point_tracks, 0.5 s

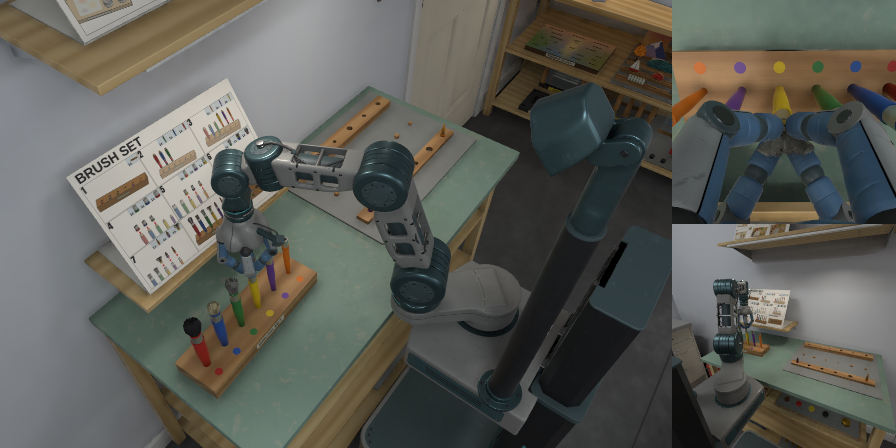R -187 91 1212, 3 71 70, -98 15 -11, 13, tips 0 -14 156, 15 0 157, 0 17 156, -17 0 157. Base. Camera 1184, 0 -65 -76
0: (241.3, 226.1, 1.128)
1: (257.0, 263.6, 1.214)
2: (242.0, 266.0, 1.211)
3: (0.000, -0.014, 0.156)
4: (0.015, 0.000, 0.157)
5: (0.000, 0.017, 0.156)
6: (-0.017, 0.000, 0.157)
base: (0.000, 0.000, 0.000)

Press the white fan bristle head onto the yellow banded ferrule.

0: (241.7, 227.2, 1.130)
1: (254.5, 265.0, 1.216)
2: (245.3, 266.5, 1.214)
3: (0.000, 0.006, 0.143)
4: (-0.019, 0.000, 0.133)
5: (0.000, -0.015, 0.134)
6: (0.016, 0.000, 0.133)
